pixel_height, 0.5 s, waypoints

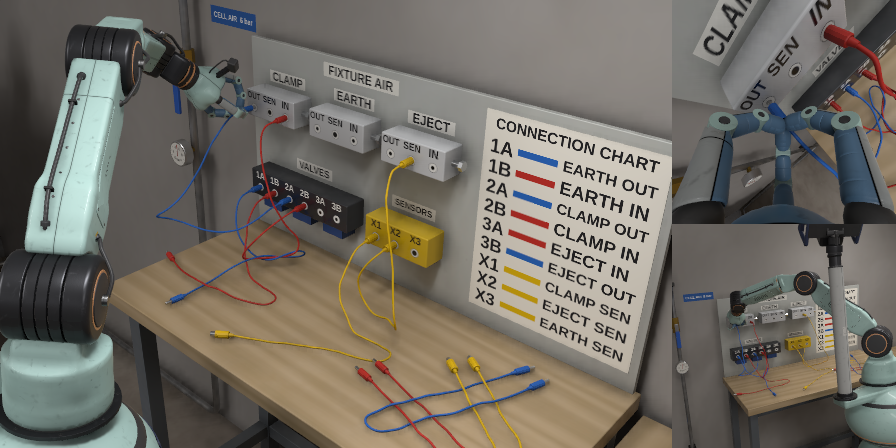R -203 556 1614, 62 63 47, -30 75 -59, 1, tips 0 -7 131, 9 4 133, -8 4 133. Base. Camera 880, 0 46 89, 100 0 0

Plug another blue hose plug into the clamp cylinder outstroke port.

R247108323500500500499t500504498i491496493m511494492 B500500500
